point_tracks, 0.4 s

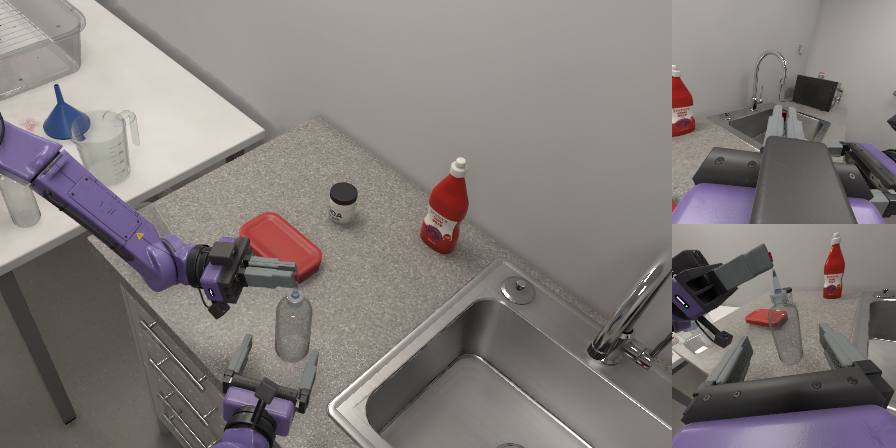R -86 198 988, 21 -60 77, 97 22 -10, 94. L -73 77 980, 96 7 -25, -23 70 -67, 7. Camera 975, 8 -68 -73
0: (254.5, 418.0, 0.895)
1: (243.1, 343.7, 0.993)
2: (315.0, 361.6, 0.982)
10: (214.1, 266.8, 1.011)
11: (284.3, 280.6, 0.971)
12: (289.4, 266.9, 0.990)

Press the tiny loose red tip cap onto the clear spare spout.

0: (254.2, 417.8, 0.895)
1: (242.8, 343.5, 0.993)
2: (314.7, 361.4, 0.982)
10: (215.5, 268.1, 1.013)
11: (285.8, 281.0, 0.973)
12: (290.4, 268.5, 0.990)
